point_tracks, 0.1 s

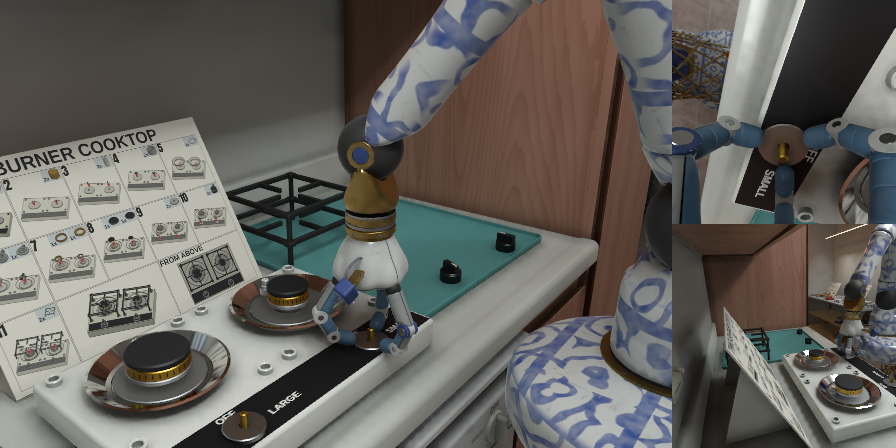R 44 148 786, 2 93 36, -64 -27 72, 39, tips 0 -28 133, 23 14 133, -23 14 133. Base. Camera 472, -2 -93 -36
0: (369.6, 253.7, 0.742)
1: (385.8, 349.7, 0.765)
2: (354.2, 331.0, 0.807)
3: (0.000, -0.028, 0.133)
4: (0.023, 0.014, 0.133)
5: (-0.023, 0.014, 0.133)
base: (0.000, 0.000, 0.000)

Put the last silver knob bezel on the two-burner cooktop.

0: (370.2, 253.1, 0.742)
1: (387.3, 349.6, 0.764)
2: (354.4, 330.2, 0.808)
3: (0.000, -0.030, 0.133)
4: (0.025, 0.015, 0.133)
5: (-0.024, 0.014, 0.133)
